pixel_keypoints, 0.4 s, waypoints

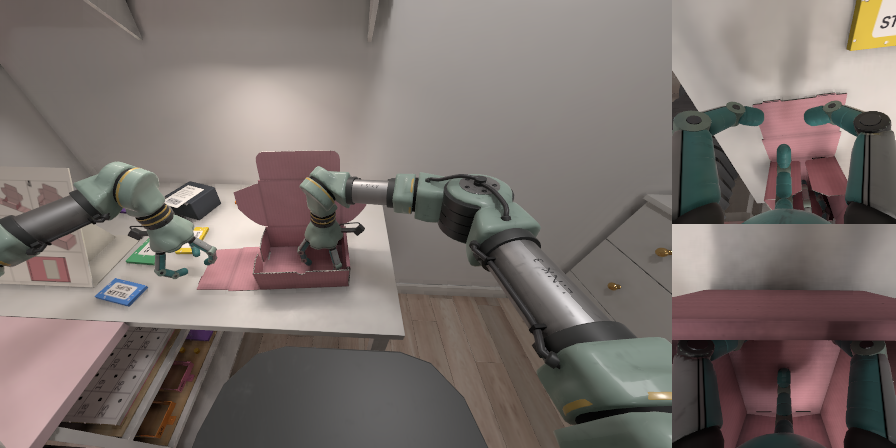R -31 103 638, -1 75 66, -45 59 -67, 72, tips 0 -44 146, 38 22 146, -38 22 146. L -358 103 586, 14 73 66, -42 -56 71, 49, tips 0 32 134, 28 -16 133, -28 -16 133. Base. Camera 518, 0 -75 -66

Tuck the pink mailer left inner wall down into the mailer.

R487510510497538513480576506t500500501i499502502m496501501 L337520531365555521365578532t500500500i500500500m500500500 B500500500
